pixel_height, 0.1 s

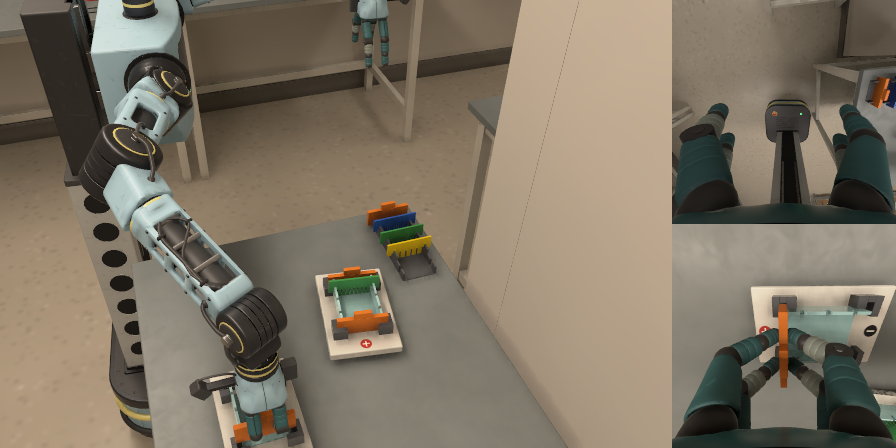R -103 832 525, 0 100 0, -32 0 95, 2, tips 19 -10 130, 19 9 131, -19 9 130, -19 -10 130. L 79 649 1379, 0 100 0, 22 0 -98, 112, tips 19 66 131, 19 -66 131, -19 -66 131, -19 66 131. Base. Camera 921, 0 65 76, 100 0 0

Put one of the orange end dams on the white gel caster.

R263421086500500500498t500511495i500483490m500483491r500517492 L369047272 B500500500
